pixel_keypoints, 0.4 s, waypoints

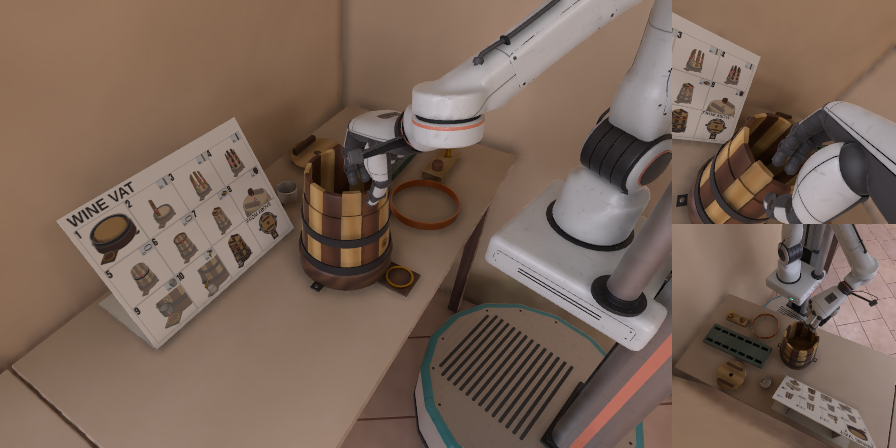R 55 -70 818, -5 62 78, -37 -74 56, 37, tips 21 38 177, 33 95 178, 9 96 177, -14 57 94, -31 55 85. Camera 1533, 0 -73 -68

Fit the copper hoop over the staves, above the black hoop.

R521363503521456501516427501t500500500i499500500m500500500r500500500l500500500
